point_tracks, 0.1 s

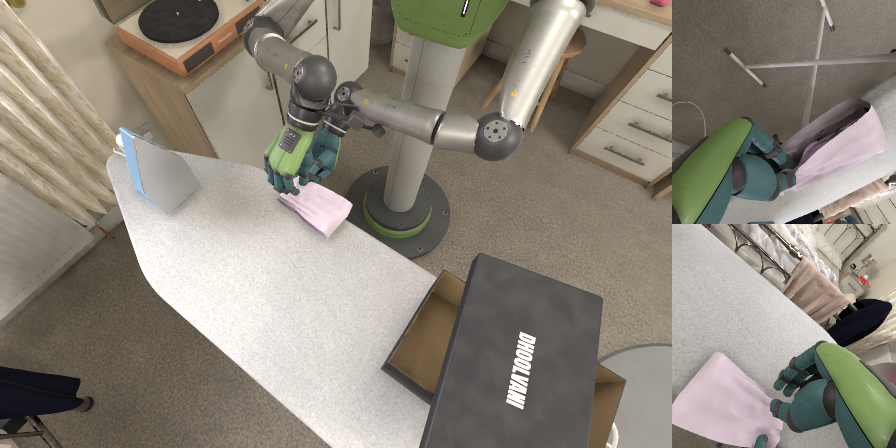R -81 -84 741, 2 45 89, -60 72 -35, 10, tips 15 34 124, 21 60 126, 4 60 126, -13 60 122, -27 62 110. L -71 -97 833, -60 73 -34, -2 -44 -90, 0, tips 14 -39 125, 22 -50 126, 4 -49 126, -13 -47 122, -27 -49 109. Camera 1588, -2 -46 -89
0: (288.9, 147.4, 0.634)
1: (301.4, 178.9, 0.747)
2: (292.4, 188.6, 0.736)
3: (0.015, 0.034, 0.124)
4: (0.021, 0.060, 0.126)
5: (0.004, 0.060, 0.126)
6: (-0.013, 0.060, 0.122)
7: (-0.027, 0.062, 0.110)
10: (335.3, 149.4, 0.874)
11: (305.0, 179.9, 0.824)
12: (305.7, 184.5, 0.842)
13: (0.014, -0.039, 0.125)
14: (0.022, -0.050, 0.126)
15: (0.004, -0.049, 0.126)
16: (-0.013, -0.047, 0.122)
17: (-0.027, -0.049, 0.109)

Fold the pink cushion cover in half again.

0: (290.0, 149.9, 0.638)
1: (302.3, 181.0, 0.750)
2: (293.5, 190.5, 0.740)
5: (0.004, 0.059, 0.126)
7: (-0.027, 0.063, 0.110)
10: (335.4, 149.3, 0.874)
11: (305.0, 179.8, 0.823)
12: (305.8, 184.4, 0.842)
13: (0.016, -0.057, 0.118)
14: (0.020, -0.040, 0.121)
15: (0.004, -0.044, 0.123)
